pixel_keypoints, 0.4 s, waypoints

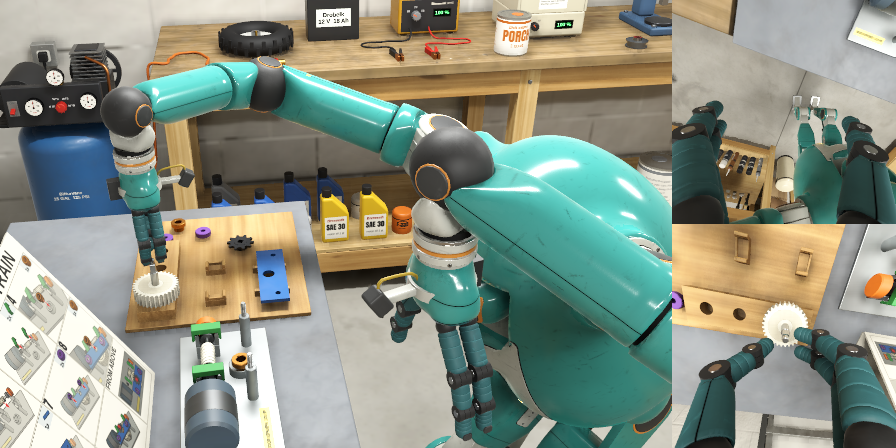R -297 40 1161, 1 86 51, 37 47 -80, 22, tips 0 -20 146, 12 19 147, -12 19 147. L 101 153 748, 1 86 51, -41 -46 78, 126, tips 0 75 145, 12 -74 147, -12 -74 147. Base. Camera 742, -1 -86 -51

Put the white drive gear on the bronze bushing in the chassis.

R308476522316560522321582520t500500500i500500500m500500500 L604577500
